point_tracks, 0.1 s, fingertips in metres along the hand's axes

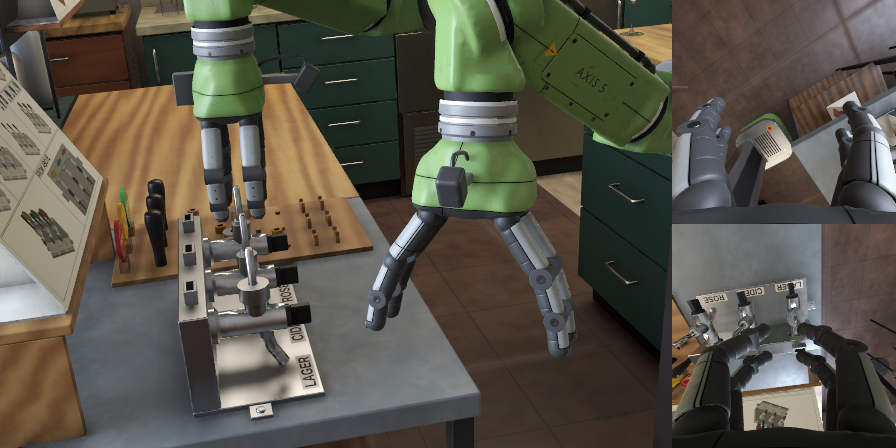R -99 -26 851, 6 93 36, 5 36 -93, 29, tips 19 -22 147, 18 23 146, -18 22 147, -18 -23 147. L 109 78 667, 0 98 21, -92 -9 38, 126, tips 18 74 147, 18 -74 147, -18 -74 147, -18 74 147. Base. Camera 501, -7 -92 -38
0: (227.2, 83.3, 0.808)
1: (240.9, 190.5, 0.874)
2: (238.0, 206.1, 0.828)
3 thumb: (0.019, -0.022, 0.147)
4 index: (0.018, 0.023, 0.146)
5 middle: (-0.018, 0.022, 0.147)
6 ring: (-0.018, -0.023, 0.147)
10: (474.5, 173.1, 0.641)
11: (383.9, 308.0, 0.695)
12: (560.7, 331.6, 0.639)
13 thumb: (0.018, 0.074, 0.147)
14 index: (0.018, -0.074, 0.147)
15 middle: (-0.018, -0.074, 0.147)
16 ring: (-0.018, 0.074, 0.147)
base: (0.000, 0.000, 0.000)

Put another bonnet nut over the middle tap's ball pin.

0: (221.9, 73.8, 0.852)
1: (234.9, 176.1, 0.919)
2: (235.2, 190.2, 0.873)
3 thumb: (0.018, -0.023, 0.146)
4 index: (0.018, 0.022, 0.146)
10: (474.1, 172.3, 0.642)
11: (383.6, 307.2, 0.695)
12: (560.2, 330.6, 0.639)
